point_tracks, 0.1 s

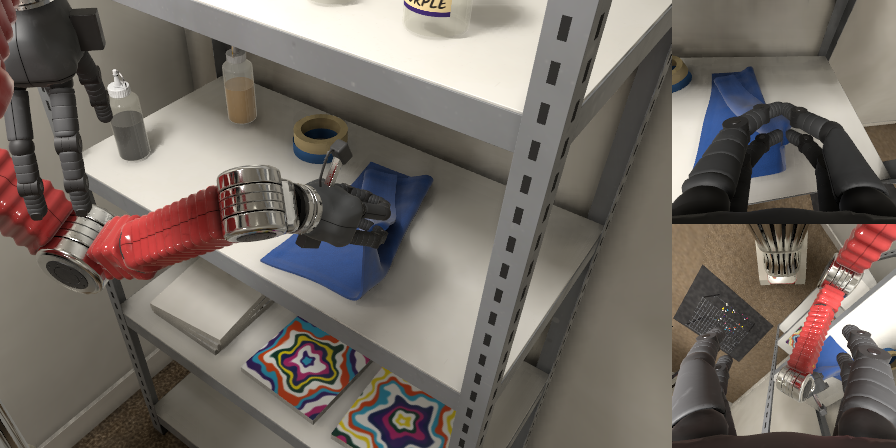R -246 -67 601, 0 75 66, -14 -65 74, 126, tips 18 -74 147, 18 74 147, -18 74 147, -18 -74 147. L 55 -11 885, 62 4 79, 70 43 -57, 0, tips 18 2 147, 18 -6 148, -18 -7 147, -18 9 147. Camera 1669, 0 -75 -66
0: (32.5, 30.0, 0.521)
1: (57.4, 201.0, 0.546)
2: (84.1, 110.9, 0.655)
3: (0.018, -0.074, 0.147)
4: (0.018, 0.074, 0.147)
5: (-0.018, 0.074, 0.147)
6: (-0.018, -0.074, 0.147)
10: (319.1, 210.0, 0.791)
11: (379.9, 218.4, 0.879)
12: (369.3, 212.2, 0.891)
13: (0.018, 0.002, 0.147)
14: (0.018, -0.006, 0.148)
15: (-0.018, -0.007, 0.147)
16: (-0.018, 0.009, 0.147)

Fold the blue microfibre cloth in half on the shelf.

10: (316.5, 208.9, 0.793)
11: (377.6, 217.5, 0.881)
12: (367.1, 211.4, 0.893)
13: (0.018, -0.033, 0.120)
14: (0.018, 0.043, 0.104)
15: (-0.018, 0.039, 0.107)
16: (-0.018, -0.039, 0.107)
